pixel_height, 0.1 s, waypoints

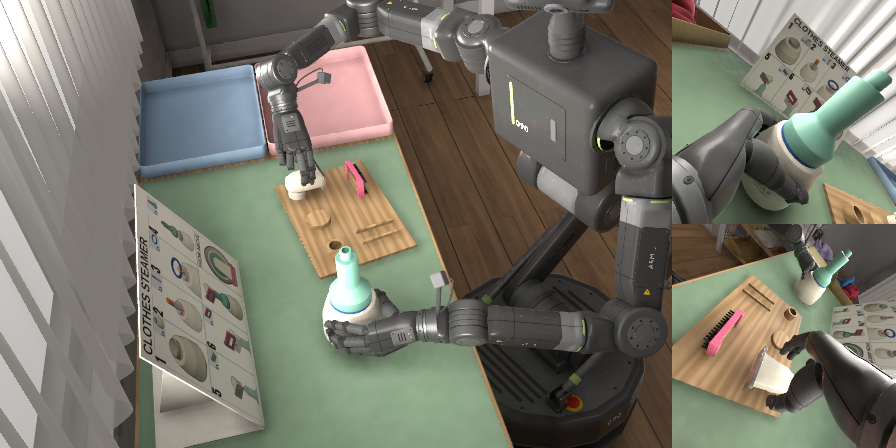R -179 1114 1372, -5 100 -1, 29 1 -96, 68, tips 15 5 125, 24 89 126, 6 89 126, -10 40 66, -22 39 59. L -74 1131 958, -66 26 71, 73 1 68, 96, tips 16 18 120, 22 -100 126, 5 -101 127, -12 -103 122, -28 -98 106. Base. Camera 1192, -6 68 73, 100 9 0

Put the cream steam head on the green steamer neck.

R303172064497499505501t500500500i500500500m500501500l500500500 L351312058500498498491t498486503i499514503m500510500r501508502l500499500 B500501500
